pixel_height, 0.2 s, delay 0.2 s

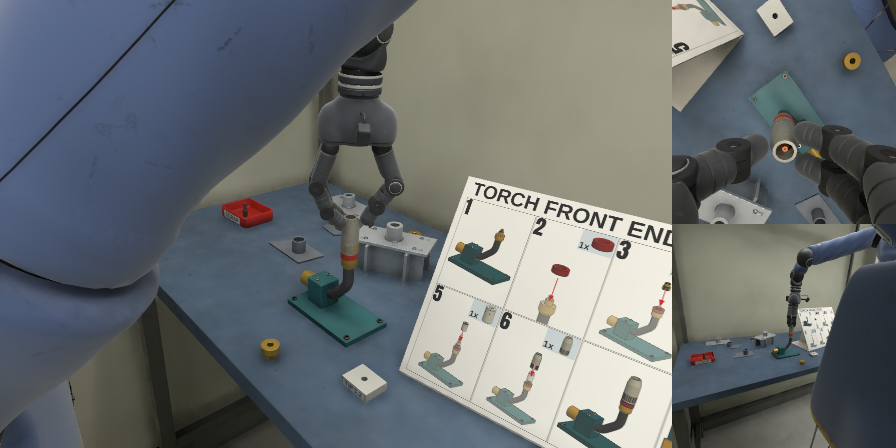R 30 293 698, -2 100 2, -100 -2 0, 22, tips 0 -25 176, 15 17 177, -15 21 178. Camera 495, 1 41 91, 100 -2 0

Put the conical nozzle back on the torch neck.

R344163281499500498558t500472501i500533501m500530500
